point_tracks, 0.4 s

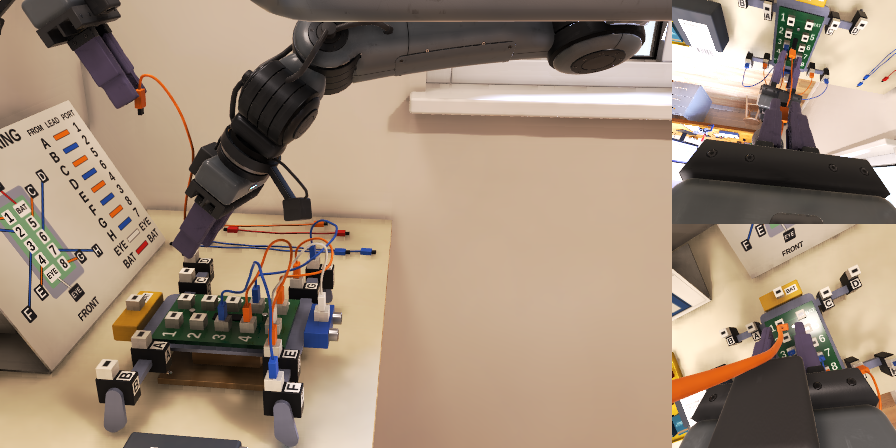R -171 17 793, -53 70 47, 35 -32 88, 29. L -233 -147 725, 49 82 28, 11 -38 92, 13. Base. Camera 504, 0 -92 -38
0: (240.1, 163.6, 0.737)
1: (183.0, 244.5, 0.772)
2: (205.1, 230.7, 0.815)
10: (58.9, -9.3, 0.691)
11: (131.2, 87.6, 0.740)
12: (119.2, 93.4, 0.710)
base: (0.000, 0.000, 0.000)

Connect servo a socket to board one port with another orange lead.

0: (239.9, 166.2, 0.737)
1: (187.8, 241.1, 0.785)
2: (196.9, 235.4, 0.802)
10: (59.0, -9.3, 0.691)
11: (129.0, 88.7, 0.734)
12: (121.7, 92.2, 0.716)
